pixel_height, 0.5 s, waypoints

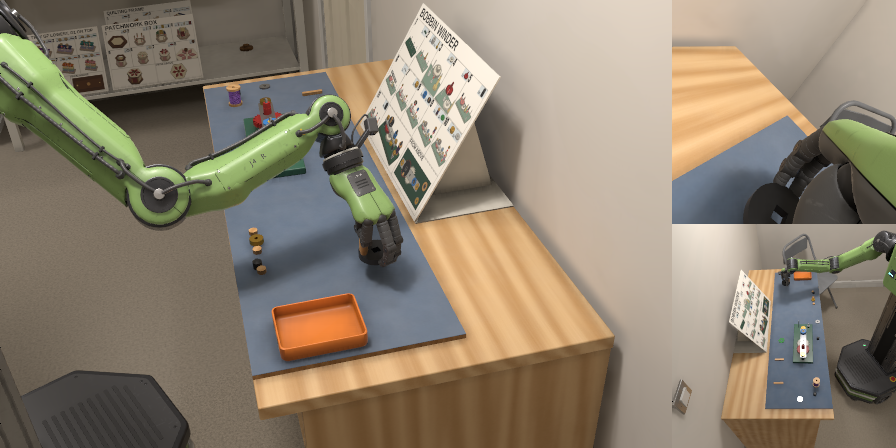R 19 719 1008, 0 100 0, 52 0 -86, 51, tips 15 13 124, 25 79 126, 6 79 125, -10 42 57. Base. Camera 780, -4 55 83, 100 6 0

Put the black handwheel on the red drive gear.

R362223070500470500485t502530494i498485498m500485496r500501499 B500500500
